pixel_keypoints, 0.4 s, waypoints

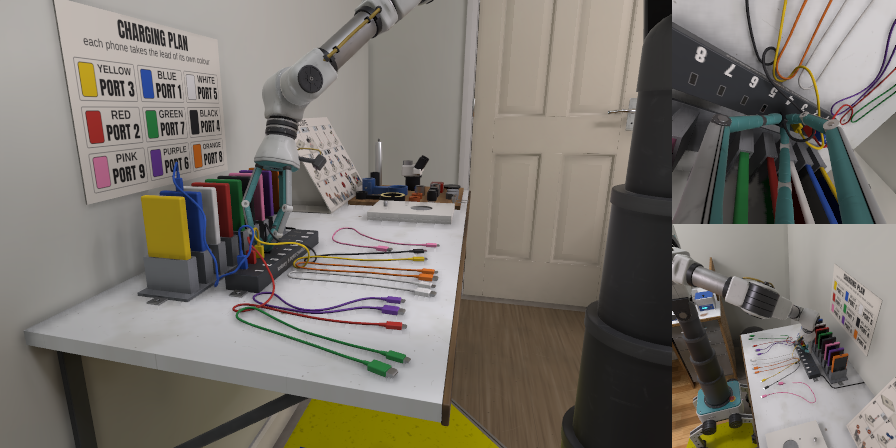R -130 39 817, -13 99 -4, -25 -7 -97, 0, tips 0 -10 195, 3 4 200, -2 3 201. Base. Camera 286, -2 -97 -25

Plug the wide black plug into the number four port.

R438433500439527542419526455t500532486i452471465m550470463 B500500500
